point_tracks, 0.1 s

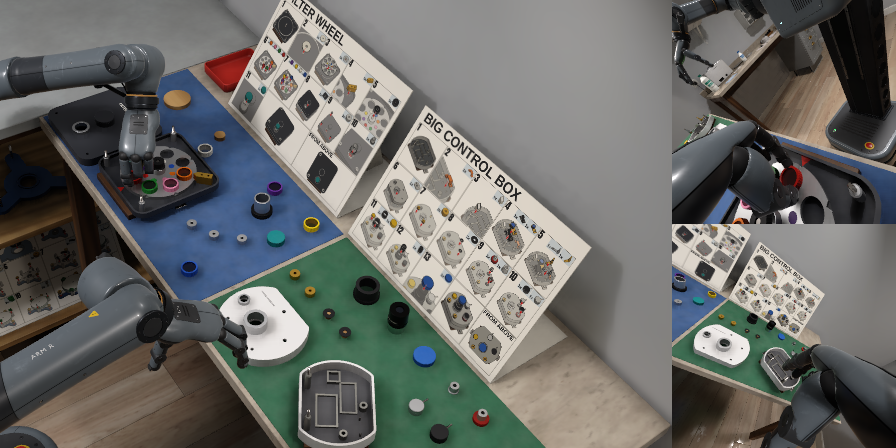R -204 188 1348, -8 70 71, 93 -20 30, 96, tips 17 -13 122, 29 106 123, 6 107 125, -18 107 121. L -398 -97 1839, -8 69 72, -4 -72 69, 11, tips 16 -27 124, 25 -63 125, 6 -45 64, -14 -43 57. Base. Camera 2180, 8 -70 -71
0: (192.2, 299.4, 1.263)
1: (155.0, 361.9, 1.331)
2: (233.3, 342.9, 1.365)
3: (0.017, -0.013, 0.122)
4: (0.029, 0.106, 0.123)
5: (0.006, 0.107, 0.125)
6: (-0.018, 0.107, 0.121)
10: (128.9, 127.3, 1.753)
11: (134.8, 168.5, 1.850)
12: (133.1, 179.2, 1.829)
13: (0.016, -0.027, 0.124)
14: (0.025, -0.063, 0.125)
15: (0.006, -0.045, 0.064)
16: (-0.014, -0.043, 0.057)
base: (0.000, 0.000, 0.000)

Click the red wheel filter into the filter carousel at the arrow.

0: (192.6, 299.3, 1.263)
1: (155.4, 361.8, 1.331)
2: (233.6, 342.8, 1.366)
10: (129.1, 127.4, 1.754)
11: (134.6, 170.4, 1.846)
12: (133.4, 177.4, 1.832)
13: (0.018, -0.028, 0.124)
14: (0.025, -0.062, 0.125)
15: (0.006, -0.045, 0.065)
16: (-0.013, -0.043, 0.057)
